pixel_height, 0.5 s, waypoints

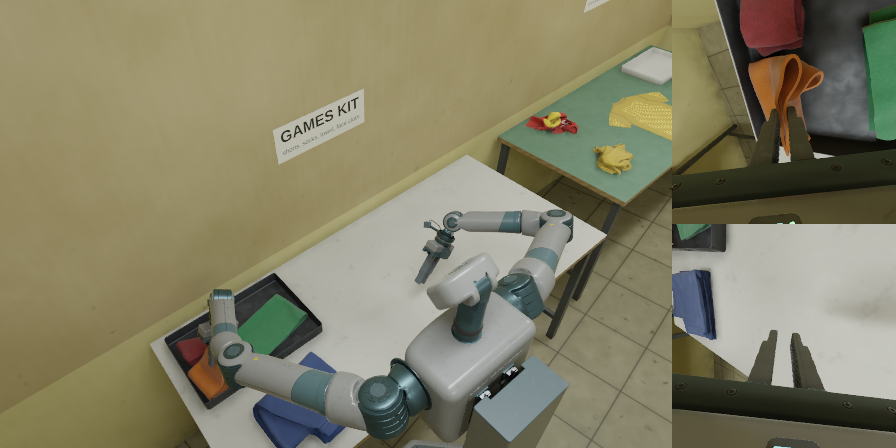R 232 1478 1201, -46 81 -37, 63 59 50, 20. L -518 1534 915, -25 91 -34, 72 41 56, 12. Base. Camera 1625, -4 70 72, 100 6 0

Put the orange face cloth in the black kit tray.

R420279147 L213361091500500500496 B500500500
